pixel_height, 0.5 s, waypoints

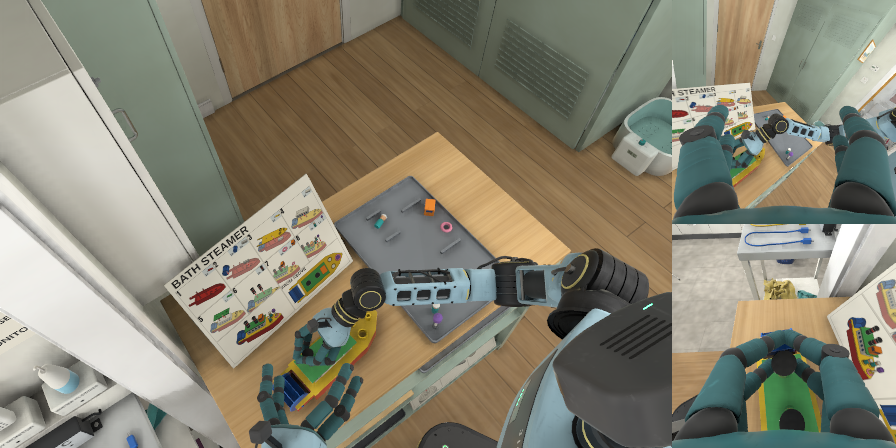R -133 1089 338, -65 64 -42, -55 0 84, 0, tips 19 -4 129, 19 5 130, -19 15 130, -19 -15 130. L -81 748 199, 20 18 96, 92 -38 -12, 112, tips 19 66 131, 19 -66 131, -19 -66 131, -19 66 131. Base. Camera 1241, -5 85 53, 100 6 0

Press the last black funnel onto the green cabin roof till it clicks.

R305357141t500528480i500460464m500458469r500542469 L309377493500500500500 B500500500
